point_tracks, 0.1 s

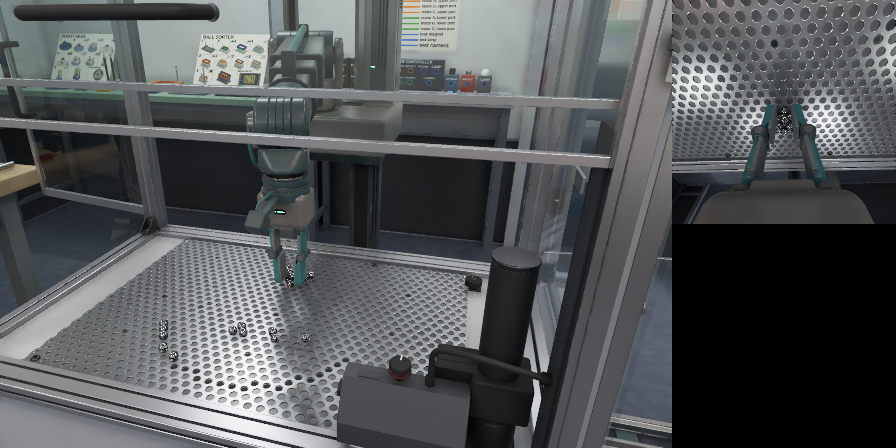R -71 74 729, 1 92 39, -96 -10 25, 19. Camera 382, 0 -92 -39
0: (285.3, 197.7, 0.682)
1: (301.1, 272.7, 0.724)
2: (277.3, 269.5, 0.734)

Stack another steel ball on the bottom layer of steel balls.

0: (285.0, 191.8, 0.678)
1: (300.9, 267.5, 0.721)
2: (277.0, 264.3, 0.731)
